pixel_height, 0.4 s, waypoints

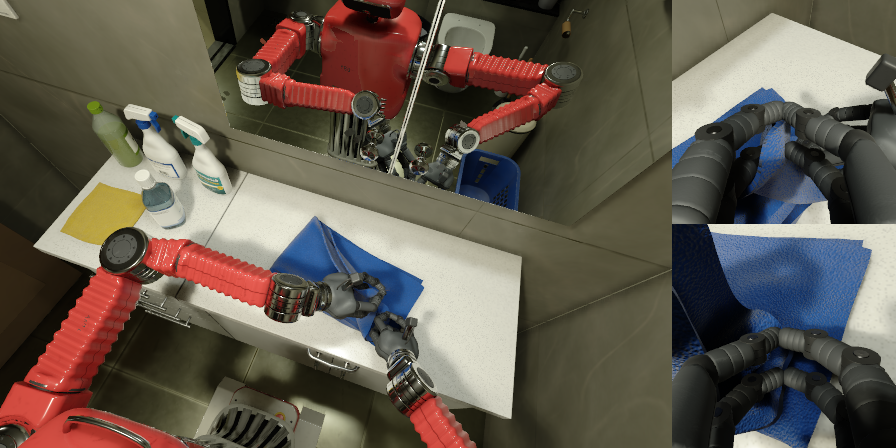R 177 880 212, -1 71 71, 97 19 -18, 0, tips 18 -7 144, 18 2 142, -18 6 144, -18 -6 144. L 128 761 246, 80 56 22, 26 0 -96, 0, tips 18 4 147, 18 -6 148, -18 -9 148, -18 7 148. Camera 922, 4 87 49, 100 -5 0

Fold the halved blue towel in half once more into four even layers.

R387320047500500500500t500496503i500507505m500505503r500495503 Lt500475484i500540471m500541472r500461473
